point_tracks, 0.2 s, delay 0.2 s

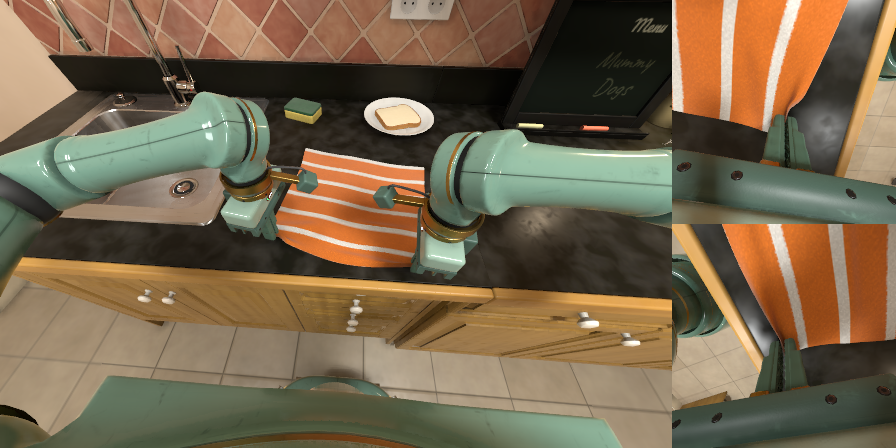R 143 69 402, 0 58 81, 22 -79 57, 5. L -125 14 441, 0 58 82, -24 79 -56, 2. Camera 382, 0 -58 -82
0: (443.4, 222.5, 0.305)
1: (417.1, 269.3, 0.395)
2: (417.4, 256.6, 0.409)
10: (251.1, 185.9, 0.343)
11: (267.4, 235.4, 0.435)
12: (272.0, 225.9, 0.447)

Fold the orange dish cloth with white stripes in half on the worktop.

0: (455.9, 181.4, 0.287)
1: (425.2, 236.1, 0.383)
2: (425.4, 225.7, 0.393)
10: (251.5, 147.5, 0.325)
11: (269.8, 204.9, 0.421)
12: (274.3, 195.9, 0.432)
